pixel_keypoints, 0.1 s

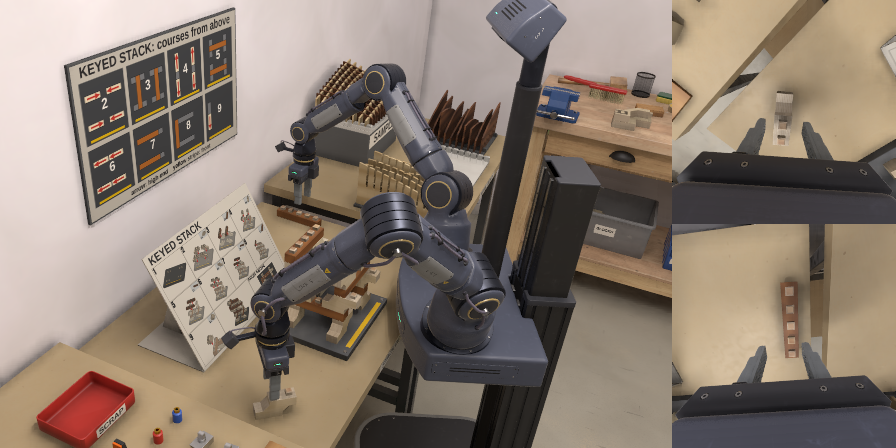R -103 -86 2079, -5 86 51, 44 -44 78, 50. L -136 337 1409, -6 85 52, -29 -51 81, 52. Base. Camera 1105, 6 -85 -52

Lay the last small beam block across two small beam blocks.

R465414512459471513469458512 L436671500 B500500500
